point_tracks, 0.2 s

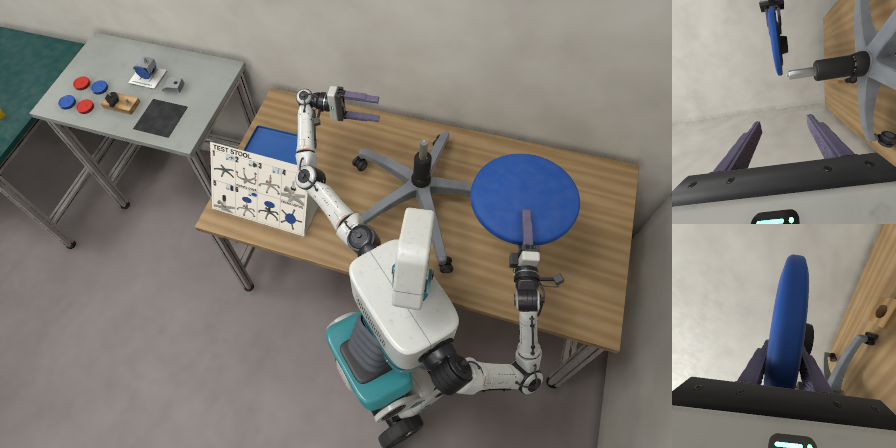R 565 -16 1559, 13 -88 46, 10 47 87, 47. L 139 -402 1821, 96 18 -20, 9 49 87, 84. Base. Camera 1806, -9 -49 -87
0: (524.8, 254.0, 1.504)
1: (525.8, 212.3, 1.530)
2: (521.0, 223.0, 1.589)
10: (341.7, 103.6, 1.845)
11: (375.1, 118.2, 1.866)
12: (374.4, 97.8, 1.776)
base: (0.000, 0.000, 0.000)

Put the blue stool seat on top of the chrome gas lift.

0: (522.4, 246.0, 1.492)
1: (521.6, 204.4, 1.518)
2: (517.6, 213.2, 1.569)
10: (341.4, 103.7, 1.845)
11: (374.9, 118.2, 1.866)
12: (374.2, 97.8, 1.776)
